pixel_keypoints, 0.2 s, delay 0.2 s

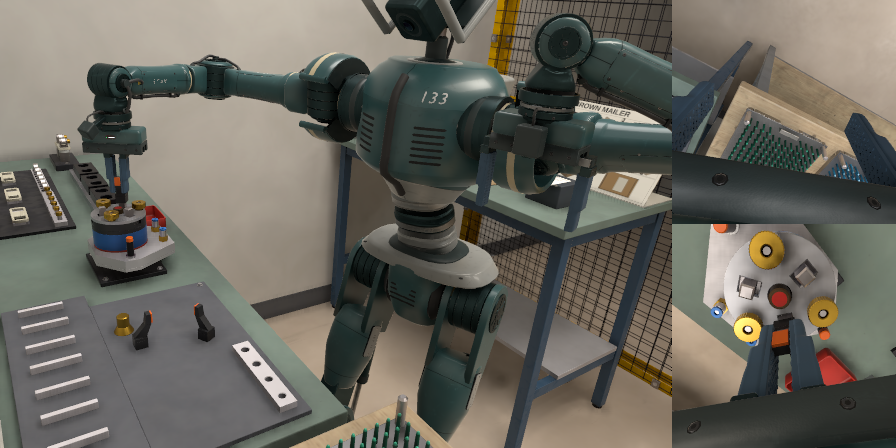R -439 -77 1100, -6 92 38, -100 -4 -8, 11. L 248 -21 713, -6 92 38, 76 29 -58, 110. Base. Camera 536, 6 -92 -38

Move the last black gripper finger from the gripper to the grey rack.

R285339469296430470285429470 L706339500 B500500500
